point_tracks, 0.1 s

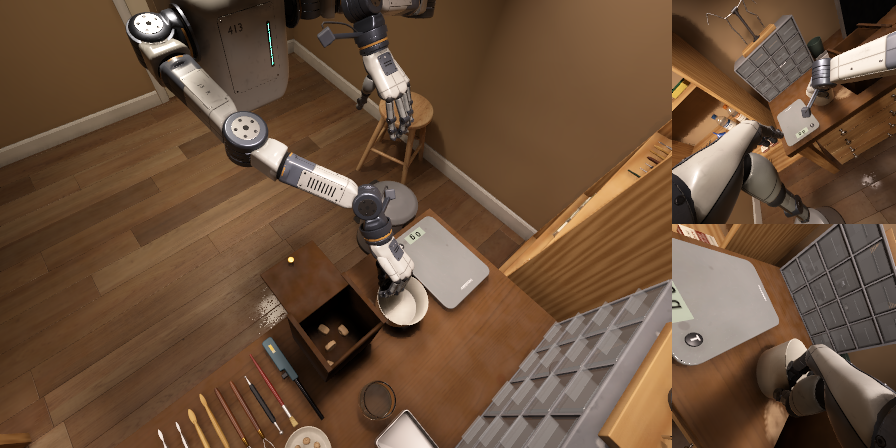R 114 139 741, -22 72 66, 85 47 -23, 0, tips 17 40 124, 21 53 126, 6 50 124, -12 50 122, -27 51 108. L 92 -235 717, -6 52 85, -64 -68 37, 96, tips 15 12 123, 21 -106 124, 4 -106 125, -13 -107 122, -28 -104 102. Camera 755, 6 -52 -85
0: (402.9, 248.1, 0.662)
1: (380.4, 280.5, 0.743)
2: (388.1, 285.0, 0.738)
3: (0.017, 0.040, 0.124)
4: (0.021, 0.053, 0.126)
5: (0.006, 0.050, 0.124)
6: (-0.012, 0.050, 0.122)
7: (-0.027, 0.051, 0.108)
10: (386.4, 68.7, 0.615)
11: (359.0, 104.5, 0.739)
12: (394.3, 133.2, 0.696)
13: (0.015, 0.012, 0.123)
14: (0.021, -0.106, 0.124)
15: (0.004, -0.106, 0.125)
16: (-0.013, -0.107, 0.122)
17: (-0.028, -0.104, 0.102)

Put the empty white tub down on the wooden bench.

0: (401.1, 250.4, 0.671)
1: (379.3, 282.5, 0.751)
2: (386.9, 286.9, 0.746)
3: (0.011, 0.076, 0.103)
4: (0.019, 0.027, 0.112)
5: (0.005, 0.041, 0.119)
6: (-0.011, 0.045, 0.119)
10: (386.5, 68.6, 0.615)
11: (359.0, 104.4, 0.739)
12: (394.3, 133.1, 0.696)
